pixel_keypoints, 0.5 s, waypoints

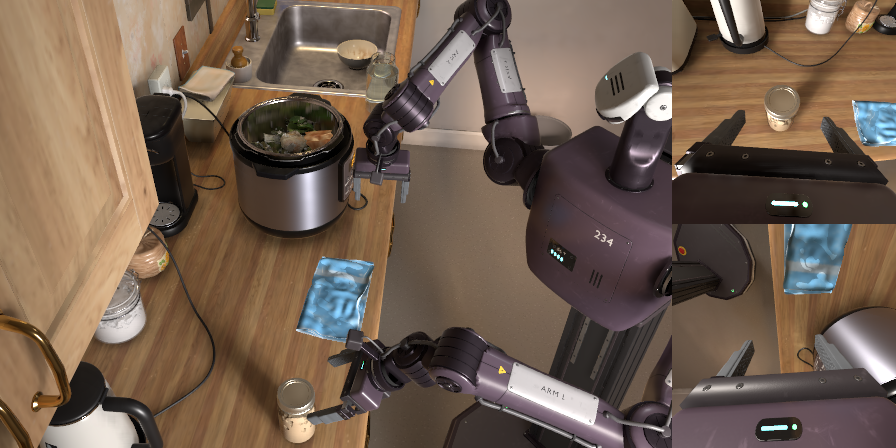R 97 -63 1528, 1 63 77, -100 -6 7, 88. L -17 281 1201, -71 36 61, 28 -65 71, 110. Camera 2079, 0 -74 -67

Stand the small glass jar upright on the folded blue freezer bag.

R545397500 L529730518489712514468798520
